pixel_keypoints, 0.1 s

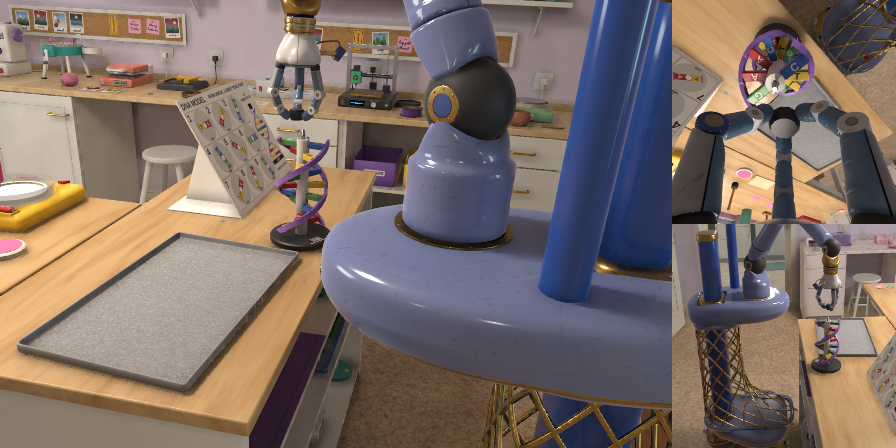R -78 -221 1126, -6 94 34, 0 34 -94, 26, tips 0 -21 146, 19 11 145, -18 10 145. Base. Camera 1270, 4 -92 -38

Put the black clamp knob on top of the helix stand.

R467246515465335510464339523t500508496i490493495m508494496
